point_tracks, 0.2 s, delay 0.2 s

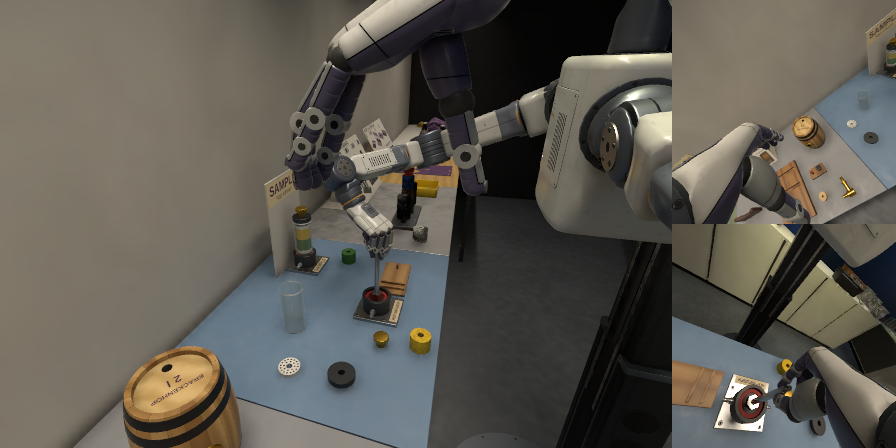R 102 75 865, 3 91 42, 80 23 -55, 0, tips 15 38 124, 17 58 125, 7 43 65, -9 41 58, -21 40 52. L 41 -38 262, 4 91 42, 94 11 -32, 96, tips 15 12 123, 21 -106 124, 4 -106 125, -13 -107 122, -28 -104 102. Base. Camera 608, -4 -91 -42
0: (376.9, 208.8, 0.814)
1: (372.3, 252.1, 0.870)
2: (379.3, 254.4, 0.859)
3: (0.015, 0.038, 0.124)
4: (0.017, 0.058, 0.125)
5: (0.007, 0.043, 0.065)
6: (-0.009, 0.041, 0.058)
7: (-0.021, 0.040, 0.052)
10: (396.0, -18.8, 0.211)
11: (472.0, 177.5, 0.243)
12: (318.8, 167.4, 0.280)
13: (0.015, 0.012, 0.123)
14: (0.021, -0.106, 0.124)
15: (0.004, -0.106, 0.125)
16: (-0.013, -0.107, 0.122)
17: (-0.028, -0.104, 0.102)
base: (0.000, 0.000, 0.000)

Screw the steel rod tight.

0: (377.2, 208.8, 0.814)
1: (373.8, 251.5, 0.873)
2: (377.9, 255.1, 0.856)
3: (0.018, 0.062, 0.113)
4: (0.020, 0.036, 0.114)
5: (0.007, 0.045, 0.063)
6: (-0.010, 0.042, 0.057)
7: (-0.021, 0.042, 0.051)
10: (396.6, -19.1, 0.211)
11: (472.5, 177.1, 0.243)
12: (319.3, 167.1, 0.280)
